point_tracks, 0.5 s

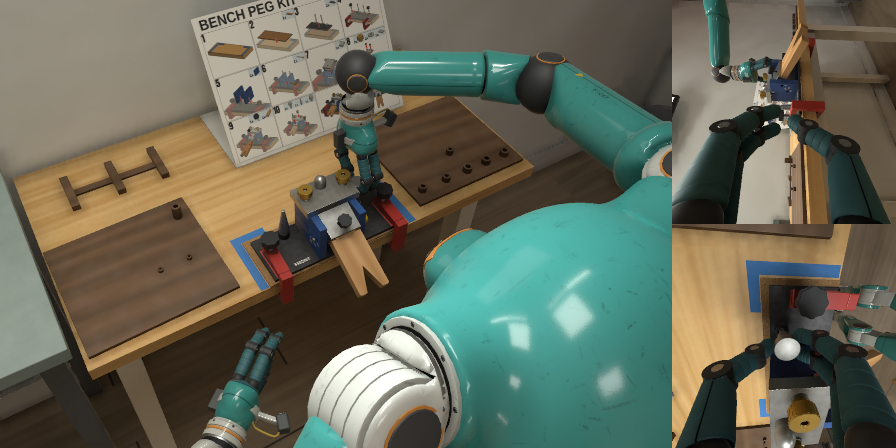R 38 -79 1209, 2 71 70, 59 56 -58, 18, tips 0 -17 145, 12 18 146, -12 18 147. L -103 186 1009, 34 -71 62, -4 64 77, 6, tips 0 12 145, 12 -11 147, -12 -11 146. Base. Camera 934, 3 -66 -75
0: (355.7, 128.8, 1.125)
1: (349.2, 175.5, 1.221)
2: (361.6, 186.1, 1.198)
3: (0.000, -0.017, 0.145)
4: (0.012, 0.018, 0.146)
5: (-0.012, 0.018, 0.147)
10: (236.4, 409.7, 0.935)
11: (269.7, 345.7, 1.019)
12: (269.1, 337.4, 0.999)
13: (0.000, 0.012, 0.145)
14: (0.012, -0.011, 0.147)
15: (-0.012, -0.011, 0.146)
base: (0.000, 0.000, 0.000)

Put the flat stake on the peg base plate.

0: (354.5, 132.7, 1.135)
1: (350.8, 181.3, 1.225)
2: (358.3, 187.7, 1.211)
3: (0.000, -0.004, 0.140)
4: (0.012, 0.008, 0.142)
5: (-0.012, 0.005, 0.142)
10: (236.4, 409.7, 0.935)
11: (269.8, 345.9, 1.019)
12: (269.1, 337.2, 0.998)
14: (0.012, -0.012, 0.147)
15: (-0.012, -0.011, 0.147)
